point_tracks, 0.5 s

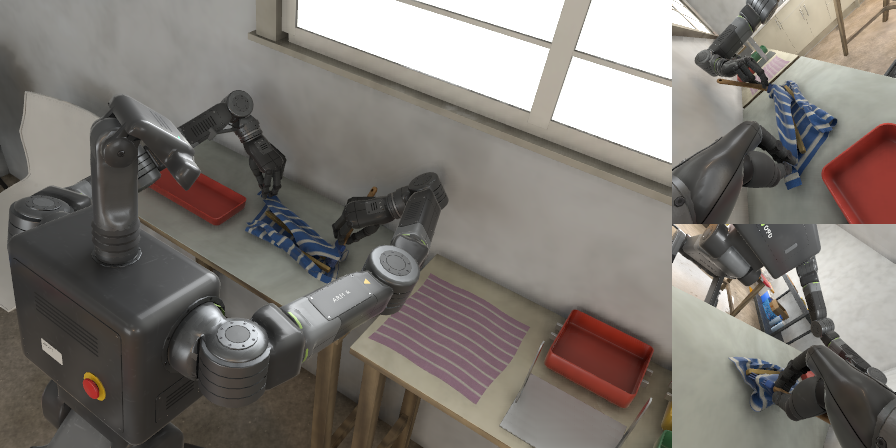R 21 35 1384, -45 53 72, -88 -14 -44, 3, tips 16 36 124, 21 54 125, 6 54 125, -10 43 56, -22 41 51. L -178 -82 1535, -1 80 60, -75 -40 52, 0, tips 13 -45 124, 25 -51 126, 7 -55 127, -10 -43 56, -22 -42 51. Base. Camera 1757, 7 -77 -64
0: (369.7, 209.6, 1.297)
1: (348.4, 238.8, 1.389)
2: (339.7, 237.5, 1.379)
3: (0.016, 0.036, 0.124)
4: (0.021, 0.054, 0.125)
5: (0.006, 0.054, 0.125)
6: (-0.010, 0.043, 0.056)
7: (-0.022, 0.041, 0.051)
10: (262.0, 149.3, 1.463)
11: (262.3, 189.0, 1.541)
12: (267.7, 192.0, 1.530)
13: (0.013, -0.045, 0.124)
14: (0.025, -0.051, 0.126)
15: (0.007, -0.055, 0.127)
16: (-0.010, -0.043, 0.056)
17: (-0.022, -0.042, 0.051)
base: (0.000, 0.000, 0.000)

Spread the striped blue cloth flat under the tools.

0: (371.0, 210.9, 1.297)
1: (349.7, 240.3, 1.388)
2: (341.9, 239.3, 1.379)
3: (0.022, 0.073, 0.104)
4: (0.019, 0.031, 0.112)
5: (0.005, 0.040, 0.118)
6: (-0.011, 0.044, 0.055)
7: (-0.021, 0.041, 0.051)
10: (261.1, 148.8, 1.466)
11: (261.0, 188.2, 1.544)
12: (266.4, 191.2, 1.534)
13: (0.020, -0.083, 0.101)
14: (0.017, -0.028, 0.114)
15: (0.004, -0.030, 0.112)
16: (-0.010, -0.042, 0.056)
